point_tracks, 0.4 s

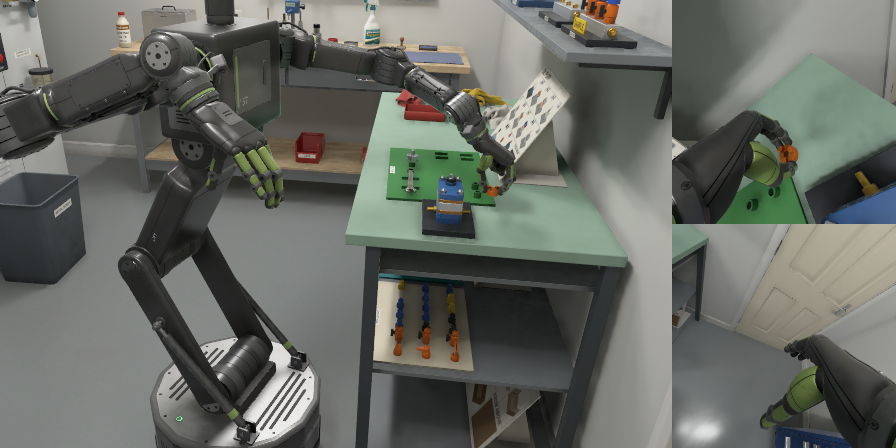R -143 -53 895, -2 90 43, 92 18 -34, 96, tips 15 -12 123, 21 106 124, 4 106 125, -13 107 122, -28 104 102. L 400 -90 1469, -2 89 45, -99 -9 12, 22, tips 16 -27 124, 24 -65 125, 6 -64 125, -10 -43 56, -22 -42 51. Base. Camera 1489, 2 -90 -44
0: (238.7, 112.5, 0.843)
1: (211.0, 182.7, 0.915)
2: (276.1, 194.9, 0.876)
3: (0.015, -0.012, 0.123)
4: (0.021, 0.106, 0.124)
5: (0.004, 0.106, 0.125)
6: (-0.013, 0.107, 0.122)
7: (-0.028, 0.104, 0.102)
10: (499.6, 142.4, 1.415)
11: (484.0, 186.8, 1.472)
12: (500.9, 188.1, 1.467)
13: (0.016, -0.027, 0.124)
14: (0.024, -0.065, 0.125)
15: (0.006, -0.064, 0.125)
16: (-0.010, -0.043, 0.056)
17: (-0.022, -0.042, 0.051)
base: (0.000, 0.000, 0.000)

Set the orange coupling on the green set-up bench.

0: (238.5, 112.5, 0.843)
1: (210.8, 182.7, 0.915)
2: (275.9, 194.9, 0.876)
10: (497.5, 160.7, 1.441)
11: (485.3, 204.0, 1.496)
12: (495.8, 204.8, 1.493)
13: (0.018, -0.060, 0.111)
14: (0.021, -0.048, 0.119)
15: (0.005, -0.048, 0.118)
16: (-0.010, -0.044, 0.056)
17: (-0.021, -0.041, 0.051)
